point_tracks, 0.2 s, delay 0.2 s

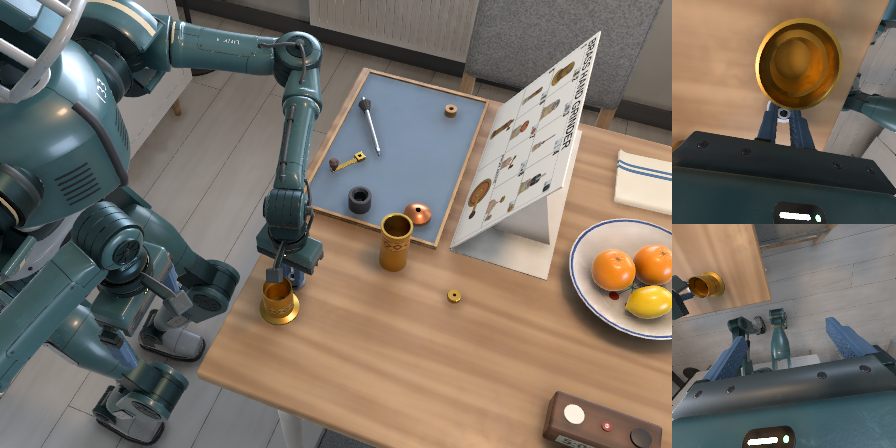R -256 136 920, 0 59 81, -33 76 -56, 110. L -81 97 1255, 0 59 81, -89 -37 27, 17. Base. Camera 1843, 0 -59 -81
0: (127.2, 275.8, 0.823)
1: (171.3, 283.2, 0.956)
2: (125.3, 362.8, 0.884)
10: (288.0, 238.5, 1.158)
11: (283.3, 270.9, 1.260)
12: (300.4, 278.6, 1.250)
base: (0.000, 0.000, 0.000)

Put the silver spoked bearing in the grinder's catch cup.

10: (287.4, 233.0, 1.145)
11: (284.9, 267.2, 1.246)
12: (297.8, 273.0, 1.238)
